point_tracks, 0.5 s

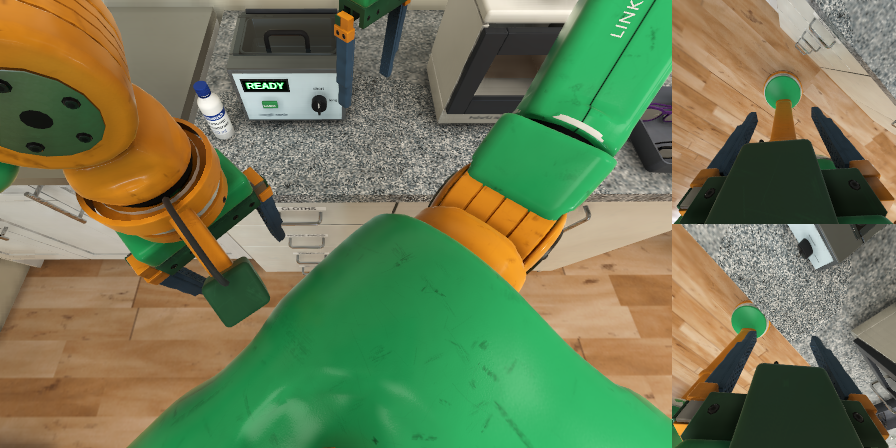R 45 -211 405, 0 40 92, 70 -65 29, 80. L -101 38 300, 0 40 92, 70 -65 29, 80. Camera 1413, 0 -40 -92
0: (376.6, -16.7, 0.295)
1: (341.8, 98.4, 0.390)
2: (387.2, 64.6, 0.419)
10: (190.6, 208.3, 0.190)
11: (278.1, 227.8, 0.315)
12: (205.2, 290.3, 0.286)

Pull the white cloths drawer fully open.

0: (370.6, 33.0, 0.343)
1: (340.9, 124.6, 0.439)
2: (381.7, 92.7, 0.467)
10: (219.4, 234.7, 0.238)
11: (285.5, 242.5, 0.362)
12: (223.7, 297.3, 0.334)
